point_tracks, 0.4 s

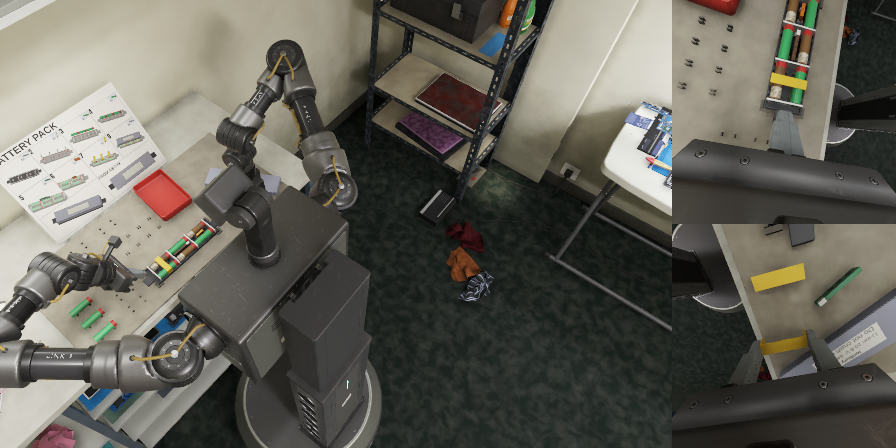R -263 -76 1554, 0 54 84, -77 -53 35, 60. L -542 139 1396, 34 12 93, 77 53 -35, 0. Base. Camera 2172, 0 -54 -84
0: (243.5, 173.9, 1.453)
1: (258.9, 205.0, 1.540)
2: (240.5, 191.7, 1.568)
10: (106.0, 271.9, 1.284)
11: (141.4, 275.1, 1.393)
12: (136.8, 271.0, 1.400)
base: (0.000, 0.000, 0.000)

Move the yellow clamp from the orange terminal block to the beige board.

0: (243.2, 174.2, 1.453)
1: (257.6, 204.6, 1.541)
2: (241.3, 192.8, 1.566)
10: (105.9, 272.0, 1.284)
11: (141.4, 275.2, 1.393)
12: (136.8, 271.1, 1.400)
